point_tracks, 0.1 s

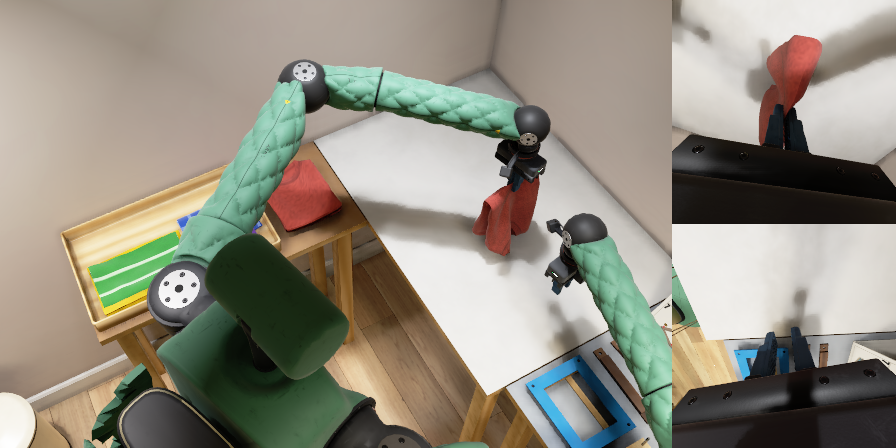R 520 141 1642, 3 58 82, 79 -51 33, 20. L 431 -95 1725, 4 58 82, -66 -60 45, 4. Base. Camera 1620, -4 -57 -82
0: (573.3, 256.3, 1.544)
1: (554.4, 288.9, 1.635)
2: (566.5, 279.6, 1.649)
10: (521.5, 151.1, 1.627)
11: (508.8, 180.8, 1.731)
12: (516.6, 186.6, 1.720)
base: (0.000, 0.000, 0.000)

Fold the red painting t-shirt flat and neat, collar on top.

0: (573.2, 256.2, 1.544)
1: (554.4, 288.9, 1.635)
2: (566.4, 279.5, 1.649)
10: (525.9, 149.0, 1.630)
11: (512.8, 179.0, 1.733)
12: (520.9, 183.6, 1.724)
